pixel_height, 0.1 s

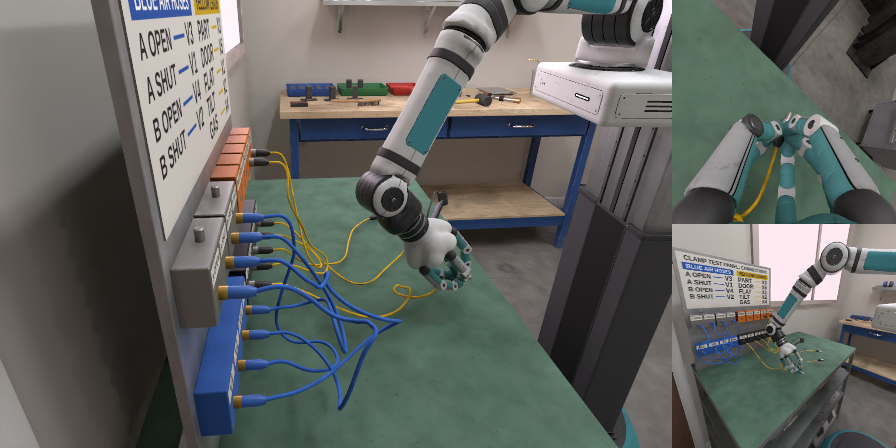R 240 461 708, 64 74 17, 3 21 -98, 5, tips 0 -8 143, 9 -3 143, 5 7 142, -4 14 146, -11 -8 145. Base. Camera 520, 0 45 90, 100 -1 0

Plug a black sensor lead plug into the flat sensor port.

R456274059500500500495t500510493i483506488m490487488r509478485l519512486 B500500500
